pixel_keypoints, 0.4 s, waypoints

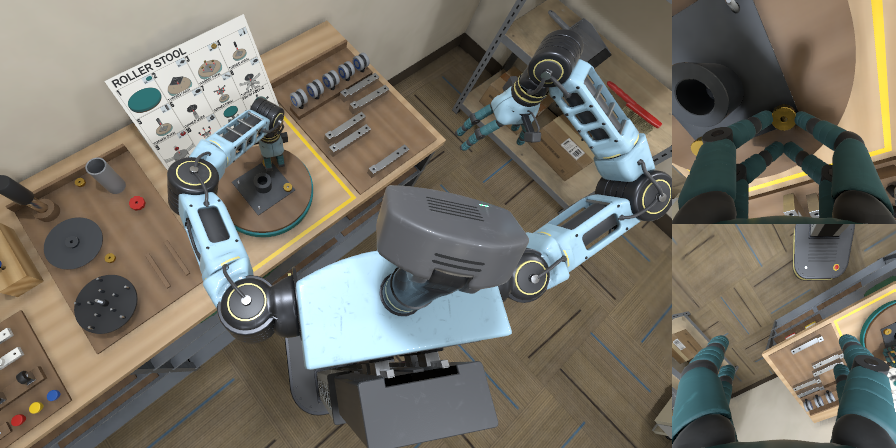R 340 -193 822, -9 35 93, -98 12 -14, 112, tips 19 -66 131, 19 66 131, -19 66 131, -19 -66 131. L -191 -194 1140, -9 35 93, -28 -91 31, 20, tips 18 18 131, 19 -19 131, -19 -7 128, -19 7 128. Base. Camera 1861, 9 -35 -93

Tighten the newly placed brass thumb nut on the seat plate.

R683313500681363500625371500 L433372498436394500437416496t500501500i500498500m500499500r500501500 B500500500
